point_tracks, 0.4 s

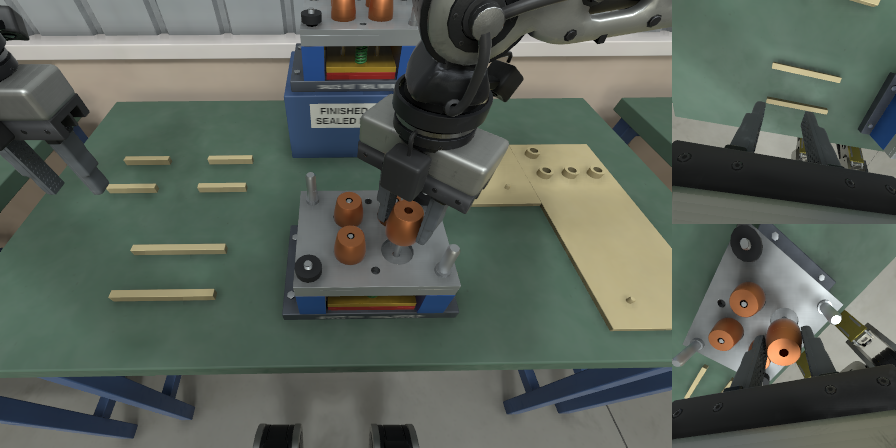R 77 -4 343, 0 61 79, 77 50 -39, 40. L -300 -48 352, 0 62 79, 100 0 -1, 43. Base. Head 0 52. Camera 420, 0 -62 -79
0: (431.5, 126.0, 0.248)
1: (382.3, 206.4, 0.354)
2: (428.6, 233.2, 0.331)
10: (-25.5, 76.0, 0.258)
11: (99.1, 180.4, 0.352)
12: (44.2, 180.4, 0.352)
base: (0.000, 0.000, 0.000)
head: (0.001, 0.907)

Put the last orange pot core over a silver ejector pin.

0: (429.1, 132.9, 0.253)
1: (385.1, 212.2, 0.358)
2: (422.8, 234.2, 0.338)
10: (-25.7, 76.0, 0.257)
11: (99.0, 180.5, 0.352)
12: (44.1, 180.5, 0.352)
head: (0.000, 0.906)
